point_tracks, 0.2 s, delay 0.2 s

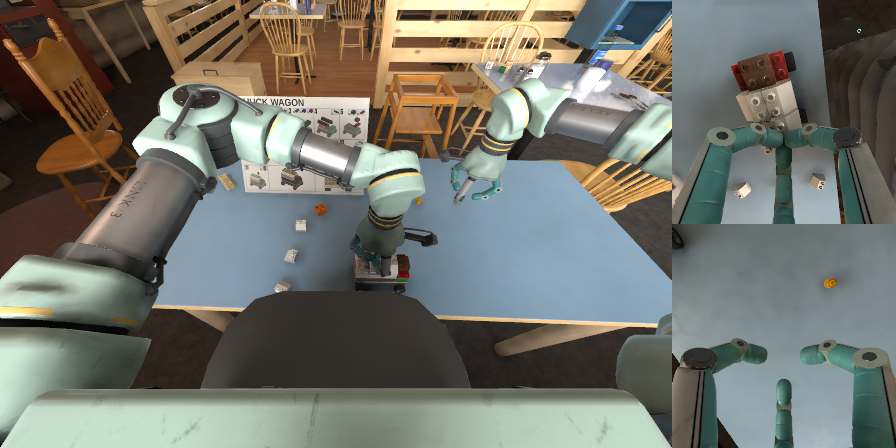R 344 -74 609, 0 62 79, 69 -57 45, 40, tips 0 -28 133, 24 14 133, -25 14 133. L 87 84 517, 1 63 78, 23 75 -61, 3, tips 0 10 132, 9 -5 132, -8 -5 132. Base. Head 0 52. Camera 1282, 0 -62 -79
0: (484.8, 158.5, 0.514)
1: (456.6, 201.6, 0.595)
2: (466.2, 190.1, 0.622)
3: (0.000, -0.028, 0.133)
4: (0.024, 0.014, 0.133)
5: (-0.025, 0.014, 0.133)
10: (380.8, 227.3, 0.424)
11: (374.6, 263.6, 0.510)
12: (371.2, 255.0, 0.525)
13: (0.000, 0.010, 0.132)
14: (0.009, -0.005, 0.132)
15: (-0.008, -0.005, 0.132)
base: (0.000, 0.000, 0.000)
head: (-0.001, 0.901)

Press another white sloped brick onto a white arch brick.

0: (484.6, 158.5, 0.514)
1: (456.6, 201.6, 0.595)
2: (466.2, 190.1, 0.622)
5: (-0.024, 0.014, 0.133)
10: (381.0, 227.9, 0.425)
11: (374.6, 263.5, 0.512)
12: (371.7, 256.1, 0.524)
13: (0.000, 0.001, 0.126)
14: (-0.003, 0.002, 0.122)
15: (0.004, 0.002, 0.122)
head: (0.002, 0.900)
